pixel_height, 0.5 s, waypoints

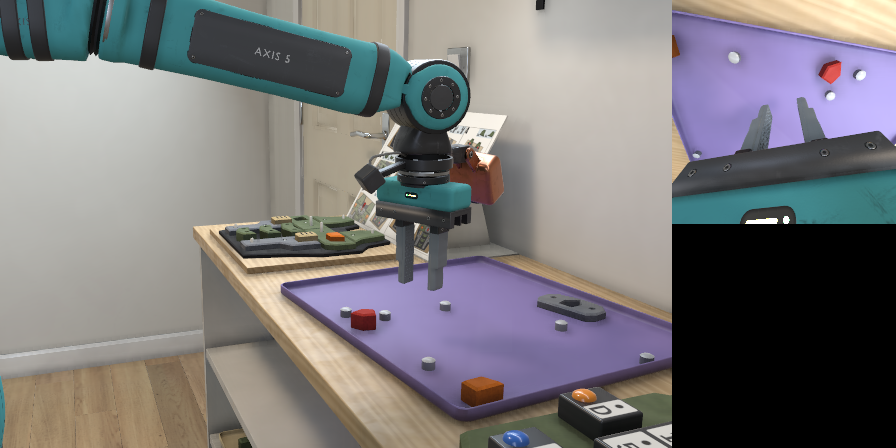R 106 245 842, 0 100 2, -74 -1 67, 34. Base. Camera 333, 0 21 98, 100 0 0

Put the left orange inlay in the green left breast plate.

R478334073498537500500 B500500500
